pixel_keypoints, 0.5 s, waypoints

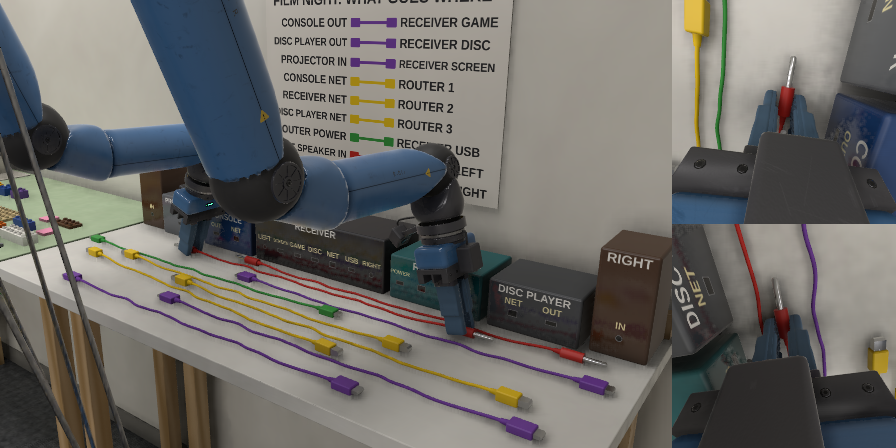R 177 142 945, 20 97 12, -62 22 -75, 13. L -280 41 1278, -27 84 47, 62 -23 75, 17. Base. Camera 426, 0 -96 -29

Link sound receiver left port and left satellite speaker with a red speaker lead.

R599499499618617496612624506 L368437491362516488354519498 B500500500
